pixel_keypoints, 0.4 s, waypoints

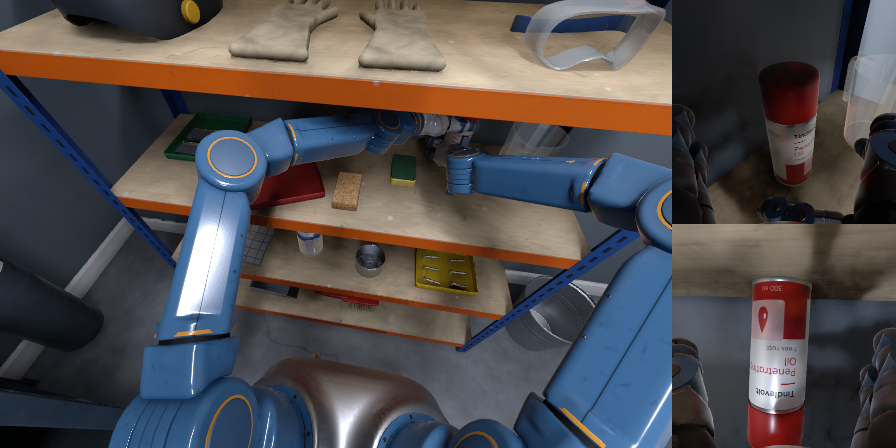R 312 -189 728, 28 -41 87, -95 -25 19, 115, tips 0 -72 116, 15 70 117, -15 70 117. L 267 -268 672, 81 -36 47, 58 65 -49, 115, tips 0 72 116, 15 -71 117, -15 -71 117. Camera 534, 0 -61 -79

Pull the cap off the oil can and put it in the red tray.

R623402513t500501500i500497500m500497500 L580345509t500498500i500503500m500503500
